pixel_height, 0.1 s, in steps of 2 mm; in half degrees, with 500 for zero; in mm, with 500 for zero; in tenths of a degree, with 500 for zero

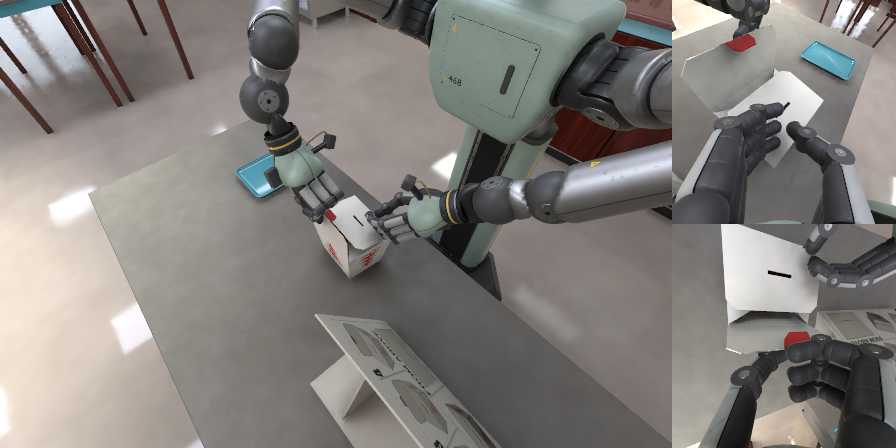R -57 508 419, 29 91 -28, 66 -41 -63, 0, tips 0 0 145, 23 11 108, 0 11 108, -23 11 108. L 68 546 441, -75 57 34, 36 -9 93, 4, tips 0 12 145, 23 -10 146, 0 -10 147, -23 -10 147. Base. Camera 1531, -3 79 62, 100 4 0

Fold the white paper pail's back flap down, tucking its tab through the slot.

R321212512t500500500i500500500m500500500r500500500 L379217492500500500499t500500500i500500500m500500499r500498500 B500500500
